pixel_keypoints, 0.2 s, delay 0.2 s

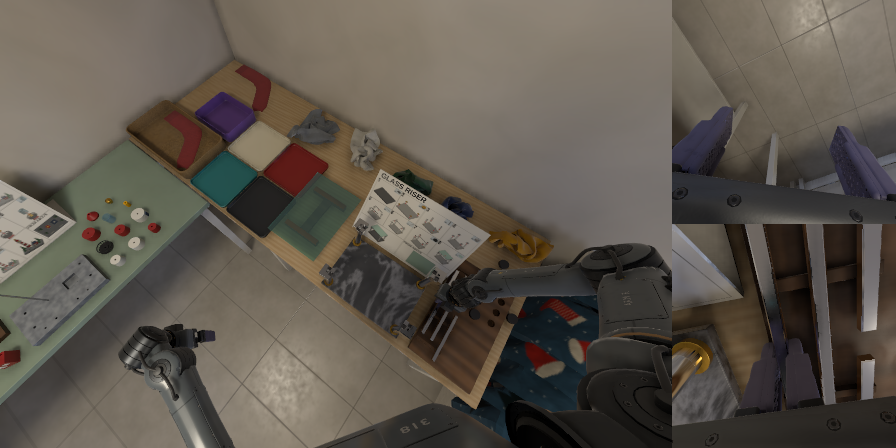R 396 289 952, 0 38 92, 80 55 -23, 11. L -420 349 747, 0 38 92, -96 27 -11, 94. Base. Head -17 68. Camera 1028, 0 -38 -92

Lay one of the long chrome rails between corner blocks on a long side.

R627604419609608428613612430 L333677500 B500500500
